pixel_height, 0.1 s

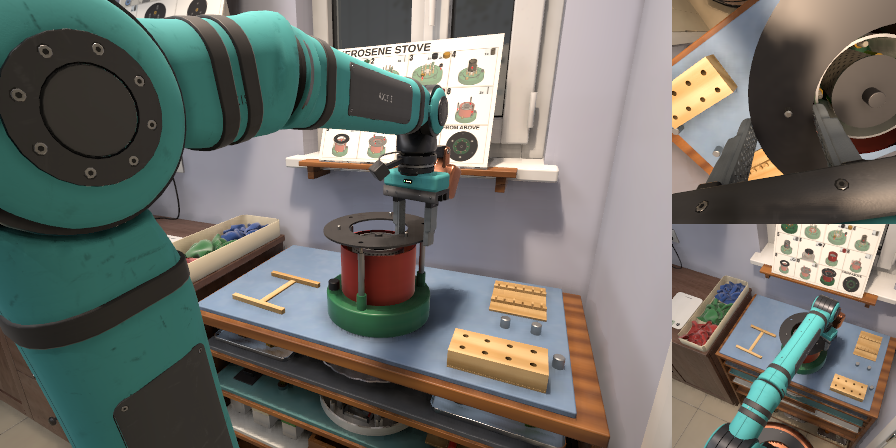R 140 242 673, 0 100 0, -71 0 71, 53. Camera 449, -1 31 95, 100 3 0

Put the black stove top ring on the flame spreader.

R413236203501500502488
